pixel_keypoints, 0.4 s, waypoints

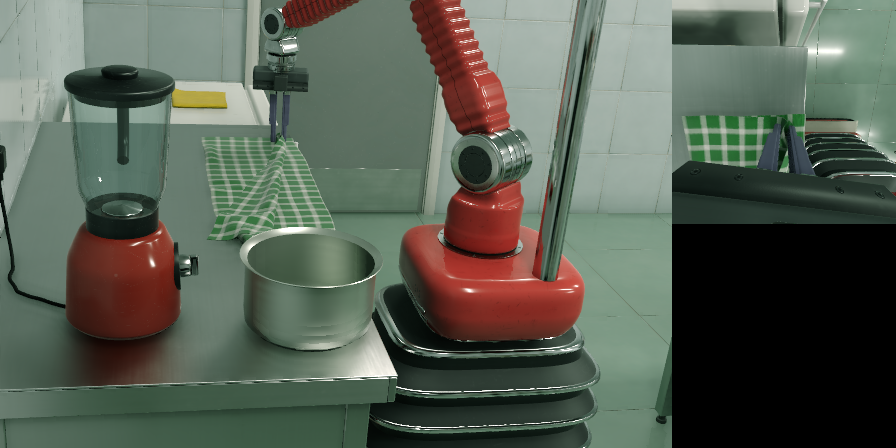R -138 -211 2265, -6 92 38, 100 4 7, 14. Camera 693, 7 -92 -38

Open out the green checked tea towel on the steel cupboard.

R442297500435369500446369500
